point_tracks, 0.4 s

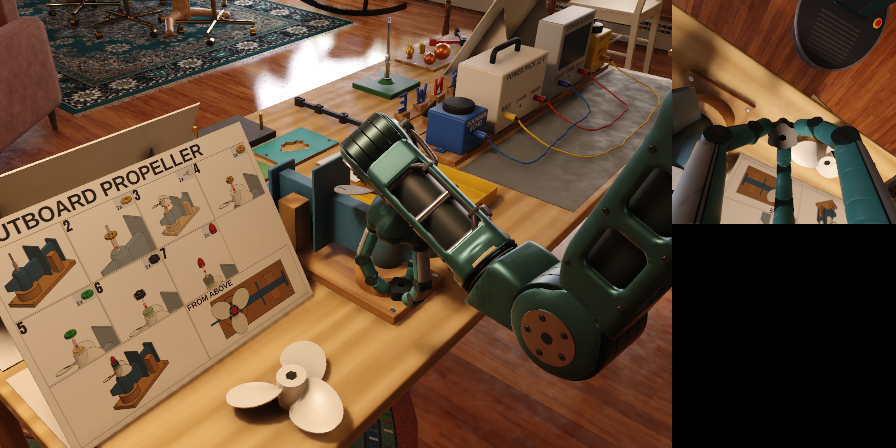R 88 83 860, 0 84 55, -62 43 -66, 30, tips 0 -24 152, 19 11 152, -20 12 152. Base. Camera 674, 0 -83 -55
0: (405.8, 209.4, 0.794)
1: (410.1, 275.7, 0.877)
2: (389.9, 294.0, 0.844)
3: (0.000, -0.024, 0.152)
4: (0.019, 0.011, 0.152)
5: (-0.020, 0.012, 0.152)
base: (0.000, 0.000, 0.000)

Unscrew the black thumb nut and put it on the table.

0: (396.7, 256.9, 0.833)
1: (399.8, 319.2, 0.910)
2: (384.6, 331.7, 0.889)
3: (0.000, -0.012, 0.147)
4: (0.005, 0.003, 0.145)
5: (-0.005, 0.002, 0.144)
